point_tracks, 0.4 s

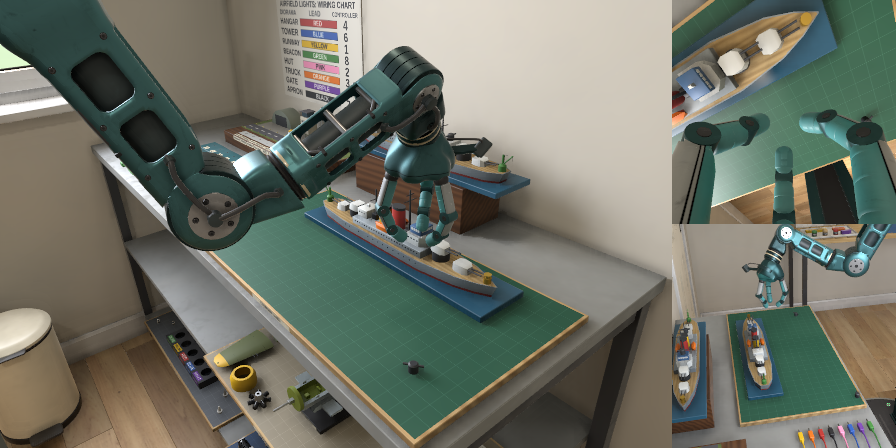R 123 9 739, 6 88 46, -37 45 -81, 33, tips 0 -24 152, 23 13 152, -21 12 152. Base. Camera 491, -5 -89 -46
0: (418.8, 152.8, 0.683)
1: (421.5, 221.3, 0.761)
2: (413.0, 237.8, 0.717)
3: (0.000, -0.024, 0.152)
4: (0.023, 0.013, 0.152)
5: (-0.021, 0.012, 0.152)
base: (0.000, 0.000, 0.000)

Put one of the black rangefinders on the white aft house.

0: (416.1, 216.0, 0.589)
1: (417.6, 289.1, 0.662)
2: (411.1, 308.6, 0.626)
3: (0.000, -0.020, 0.152)
4: (0.019, 0.011, 0.152)
5: (-0.018, 0.010, 0.152)
